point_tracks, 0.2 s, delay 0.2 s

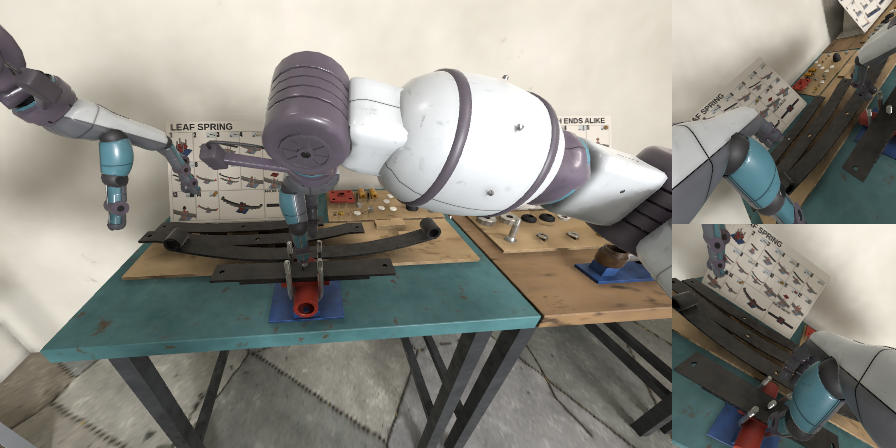R -58 28 461, -1 86 52, -7 -51 85, 53, tips 21 21 153, 30 94 155, 6 94 155. L -311 -42 453, 0 86 52, -35 48 -80, 119, tips 21 14 152, 30 -130 154, 6 -130 154. Base. Head -4 31. Camera 401, 0 -86 -52
0: (298.4, 174.3, 0.399)
1: (301.8, 251.0, 0.430)
2: (303.2, 227.7, 0.492)
3: (0.021, 0.021, 0.153)
4: (0.030, 0.094, 0.155)
5: (0.006, 0.094, 0.155)
10: (129.0, 127.3, 0.391)
11: (116.3, 217.7, 0.397)
12: (189.0, 184.7, 0.509)
13: (0.021, 0.014, 0.152)
14: (0.030, -0.130, 0.154)
15: (0.006, -0.130, 0.154)
base: (0.000, 0.000, 0.000)
head: (-0.070, 0.542)

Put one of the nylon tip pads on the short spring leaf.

0: (297.4, 162.5, 0.389)
1: (301.0, 241.9, 0.420)
2: (302.6, 219.4, 0.482)
3: (0.022, 0.021, 0.153)
10: (128.9, 127.4, 0.391)
11: (116.2, 217.7, 0.397)
12: (188.9, 184.7, 0.509)
